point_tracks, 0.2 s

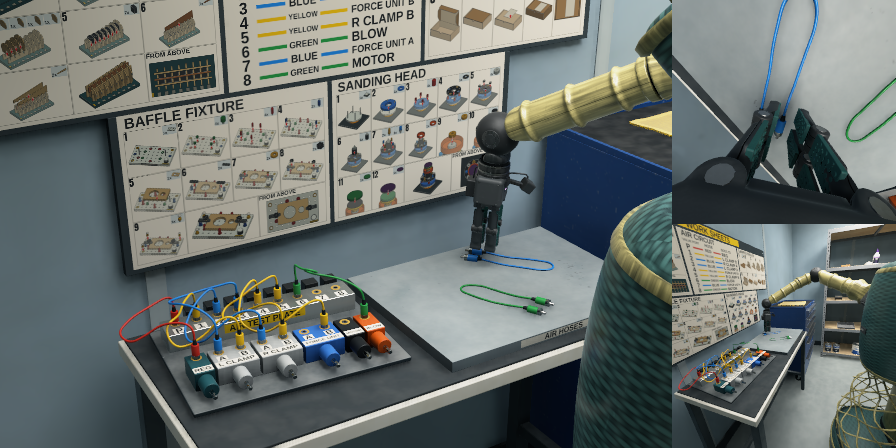R 308 31 2012, -5 90 42, -33 39 -86, 22. Base. Camera 931, -2 -91 -41
0: (490.7, 184.5, 1.962)
1: (486.0, 234.0, 2.030)
2: (481.9, 242.0, 1.995)
base: (0.000, 0.000, 0.000)

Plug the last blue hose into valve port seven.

0: (489.8, 194.8, 1.971)
1: (485.1, 243.7, 2.040)
2: (481.2, 251.9, 2.004)
